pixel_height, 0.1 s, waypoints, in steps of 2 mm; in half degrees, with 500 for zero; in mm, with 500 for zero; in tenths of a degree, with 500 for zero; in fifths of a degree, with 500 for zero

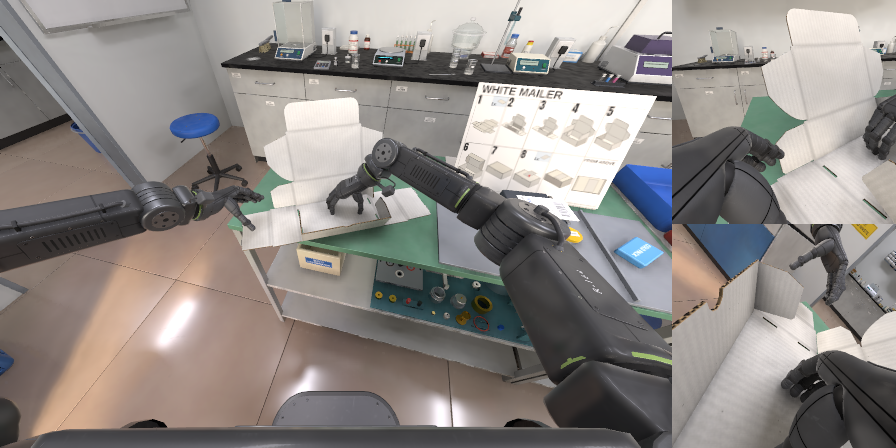R 30 457 461, -1 100 1, -100 -1 2, 66, tips 13 0 105, 17 78 105, 3 78 105, -11 79 102, -23 79 90. L -202 400 402, 63 77 7, 2 8 -100, 81, tips 13 11 103, 18 -88 105, 3 -90 106, -11 -90 102, -24 -88 86. Base. Head 0 48. Camera 1271, 0 74 67, 100 0 0

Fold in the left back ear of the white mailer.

R345213401499500499485t501508501i500500501m499499501r500500500l500501499 L251202435505466493500t500500500i500498500m500501500r500501499l500499500 B500500500 E500500
